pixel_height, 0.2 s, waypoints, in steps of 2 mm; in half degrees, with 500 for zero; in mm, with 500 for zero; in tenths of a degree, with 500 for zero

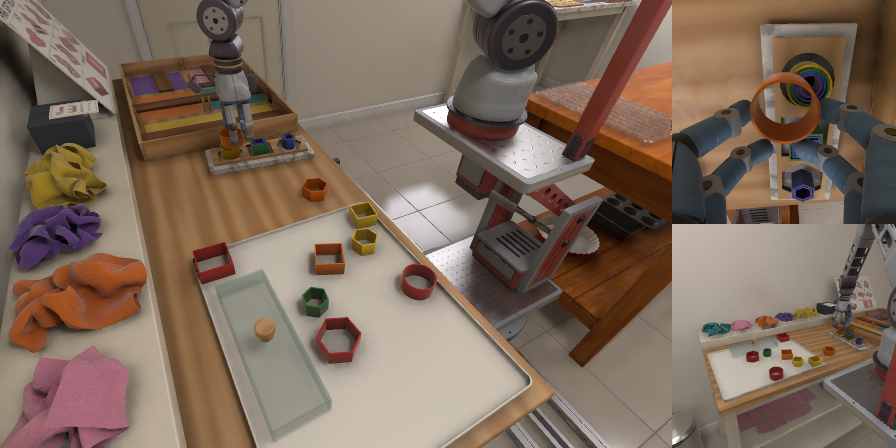R -218 427 797, 0 100 0, -38 0 92, 48, tips 18 -31 147, 18 33 146, -18 17 143, -18 -18 144. Base. Camera 1359, 3 67 75, 100 -4 0

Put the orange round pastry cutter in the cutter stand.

R235130463500502500485t500511498i500484497m500499501r500500500 B500500500
